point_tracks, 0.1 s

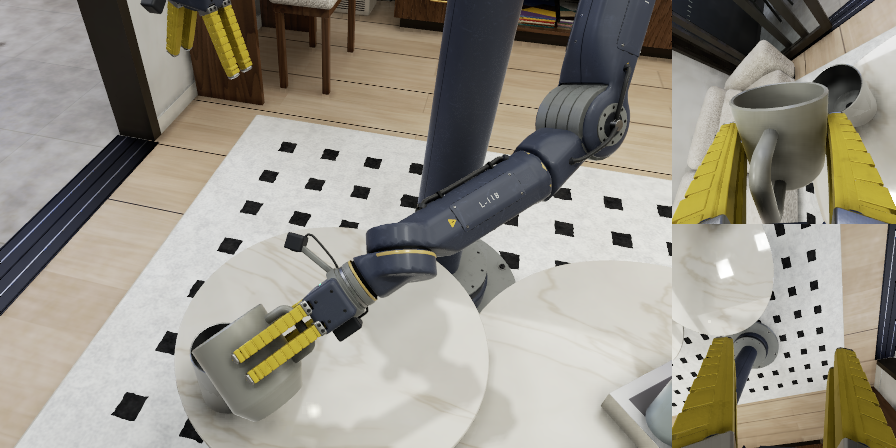R -215 -273 904, -1 73 68, -81 -40 42, 110. L -109 175 710, -81 58 10, 11 -3 99, 98. Camera 1325, 1 -73 -68
0: (196.2, -10.6, 0.822)
1: (236.5, 73.0, 0.876)
2: (182.0, 51.9, 0.931)
10: (326.4, 303.9, 0.698)
11: (264.1, 343.1, 0.769)
12: (241.3, 367.4, 0.652)

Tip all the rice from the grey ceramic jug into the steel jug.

0: (196.4, -10.6, 0.822)
1: (236.7, 72.9, 0.876)
2: (182.1, 51.9, 0.931)
10: (328.6, 300.1, 0.706)
11: (261.7, 344.1, 0.761)
12: (246.8, 361.5, 0.652)
